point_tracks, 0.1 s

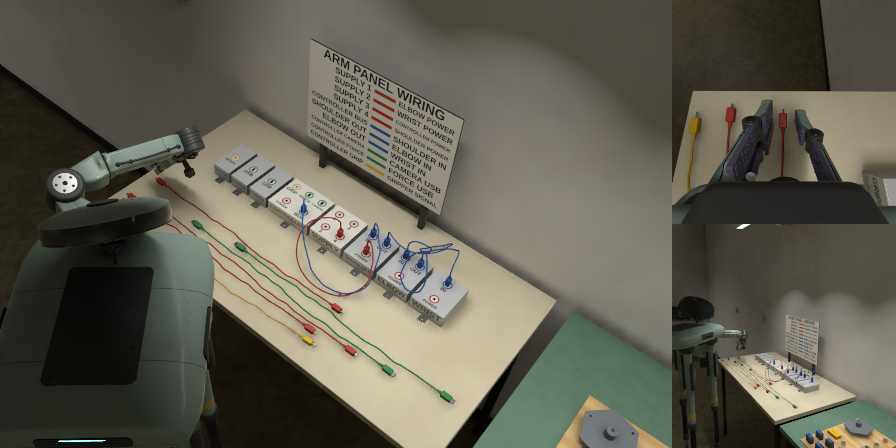R -538 -186 2128, -53 18 83, 64 -55 54, 28. Base. Camera 1586, 6 -67 -74
0: (173.6, 152.1, 2.029)
1: (154.2, 166.5, 2.115)
2: (166.4, 158.6, 2.141)
base: (0.000, 0.000, 0.000)

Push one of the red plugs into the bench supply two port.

0: (173.8, 157.1, 2.045)
1: (154.6, 171.2, 2.132)
2: (166.7, 163.3, 2.157)
